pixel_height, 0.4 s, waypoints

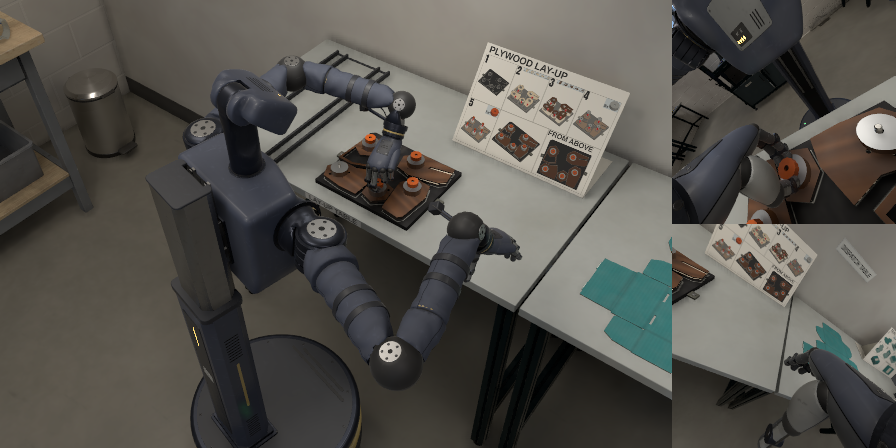R 285 1196 1017, 0 100 0, 78 0 62, 96, tips 15 -12 123, 21 106 124, 4 106 125, -13 107 122, -28 104 102. L 60 1288 1397, 1 100 0, 52 0 86, 23, tips 19 -27 124, 23 -66 125, 5 -64 125, -10 -43 56, -22 -41 51. Base. Camera 1351, -3 72 69, 100 4 0

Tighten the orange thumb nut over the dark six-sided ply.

R485263155t500500500i500500500r500500500 L377181064501563501484t495471489i498516494m501511496r500500500l500500500 B500500500
